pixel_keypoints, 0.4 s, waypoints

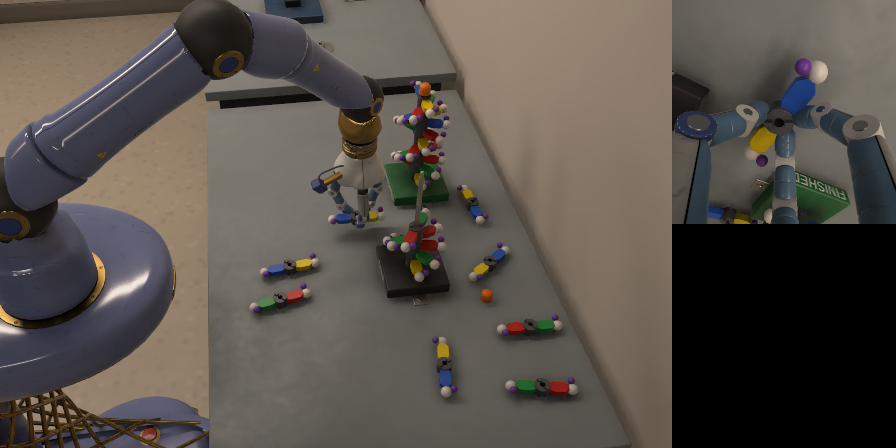R 41 -20 1258, 1 72 69, -15 -68 72, 17, tips 0 -21 146, 13 9 145, -10 7 145. Base. Camera 1675, 0 -72 -69

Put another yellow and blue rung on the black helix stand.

R530348440526437448528426440t500508496i497496498m502494498 B500500500
